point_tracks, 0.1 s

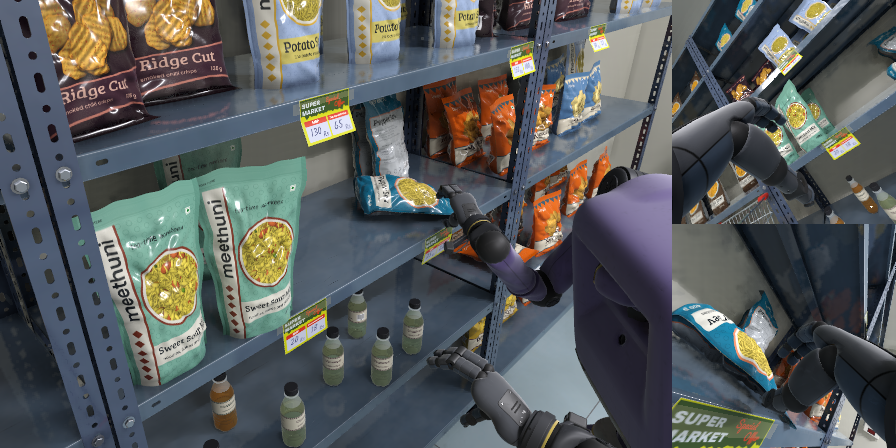R 268 -38 1314, -23 5 97, -11 -99 2, 50, tips 17 7 106, 26 73 106, 7 73 106. L 171 240 776, -63 22 74, 42 90 10, 83, tips 17 11 104, 26 -92 107, 7 -92 107. Camera 1547, -1 -89 -46
0: (467.1, 203.5, 1.197)
1: (446.0, 221.5, 1.313)
2: (442.7, 193.3, 1.314)
3: (0.017, 0.007, 0.106)
4: (0.026, 0.073, 0.106)
5: (0.007, 0.073, 0.106)
10: (527.3, 390.2, 0.687)
11: (467.0, 419.5, 0.781)
12: (438.4, 357.8, 0.771)
13: (0.017, 0.011, 0.104)
14: (0.026, -0.092, 0.107)
15: (0.007, -0.092, 0.107)

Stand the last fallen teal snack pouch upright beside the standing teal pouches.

0: (463.7, 205.8, 1.209)
1: (443.8, 221.2, 1.326)
2: (441.4, 194.8, 1.326)
3: (0.017, 0.010, 0.106)
4: (0.026, 0.071, 0.106)
5: (0.007, 0.072, 0.106)
